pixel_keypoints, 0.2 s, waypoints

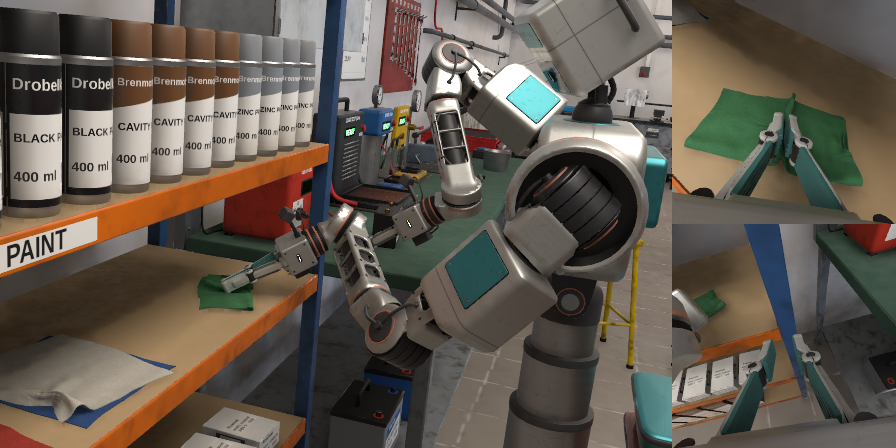R 54 55 1660, -79 43 43, 39 -18 90, 26. L -216 122 1519, -89 44 -7, -19 -24 95, 3. Camera 1424, 9 -97 -23

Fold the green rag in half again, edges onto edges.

R567501500 L449539498395573495395576499
